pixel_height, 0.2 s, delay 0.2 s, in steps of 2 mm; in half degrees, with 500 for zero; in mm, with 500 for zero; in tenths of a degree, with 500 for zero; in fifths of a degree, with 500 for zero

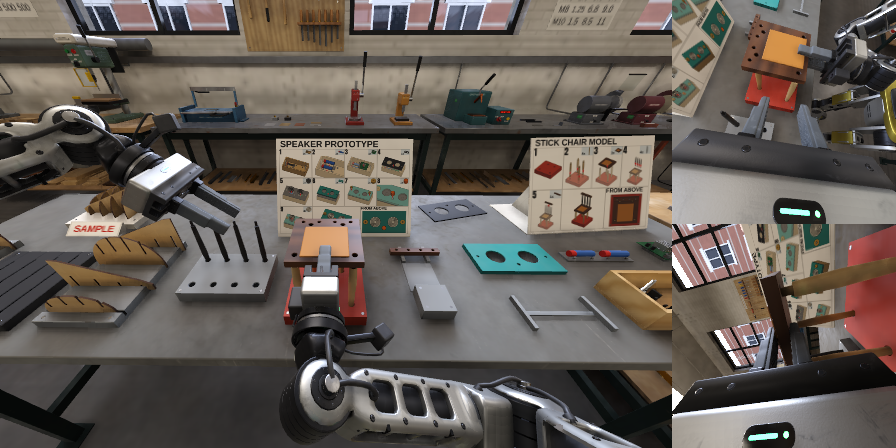R -19 279 294, 1 0 100, 0 100 0, 18. L -188 212 321, 76 64 1, 1 1 -100, 40. Base. Head 0 35. Camera 1284, 0 57 82, 100 0 0

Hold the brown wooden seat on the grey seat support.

R324259500500500500483 L225217536 B500500500
